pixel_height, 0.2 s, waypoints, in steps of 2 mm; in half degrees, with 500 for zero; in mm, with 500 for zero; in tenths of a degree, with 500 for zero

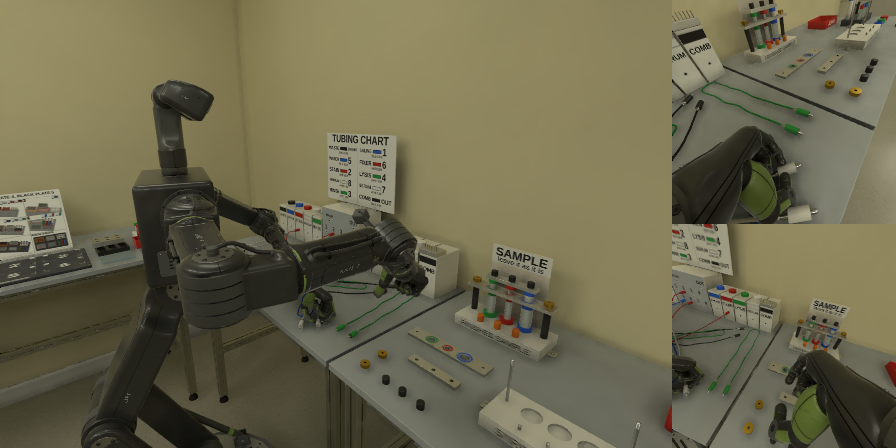R 114 375 734, -28 90 35, 78 0 62, 17, tips 17 25 106, 17 69 108, 7 44 74, -10 41 66, -21 39 60. L -59 595 959, -7 89 -45, -98 -14 -12, 2, tips 18 -34 106, 19 -58 108, 7 -44 64, -10 -41 57, -21 -40 52. Base. Camera 1445, 0 28 96, 100 1 0

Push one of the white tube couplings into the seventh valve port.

R388291535500500500501t500500501i500501499m500500500r500500499l500500500 L317324425500500500498t500496498i501506497m500499499r499499499l500499499 B500500500
